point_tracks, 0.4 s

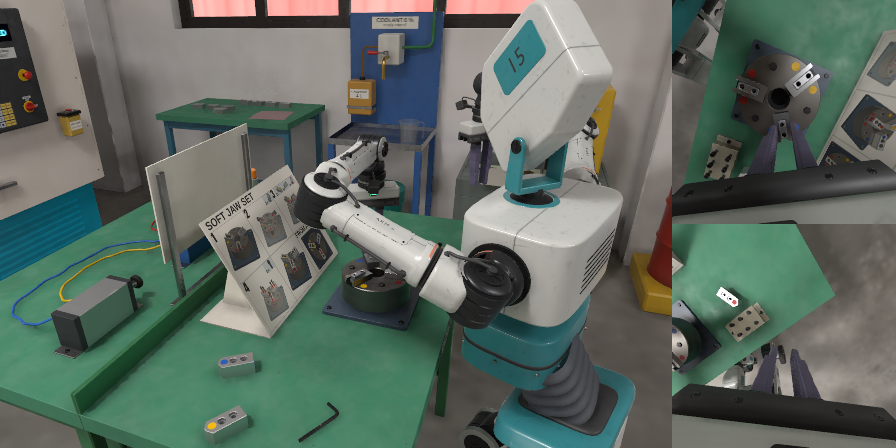R 395 -122 1346, 2 91 42, 90 -20 38, 24. L 87 58 1226, 2 90 43, -99 8 -13, 24. Base. Camera 697, -2 -91 -42
0: (481.8, 136.7, 1.295)
1: (471.0, 180.4, 1.337)
2: (483.5, 177.8, 1.354)
10: (369.9, 202.1, 1.175)
11: (360.7, 246.6, 1.223)
12: (377.8, 245.1, 1.229)
base: (0.000, 0.000, 0.000)

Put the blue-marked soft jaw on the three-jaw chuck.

10: (345.8, 206.8, 1.111)
11: (331.4, 252.3, 1.166)
12: (361.4, 253.1, 1.159)
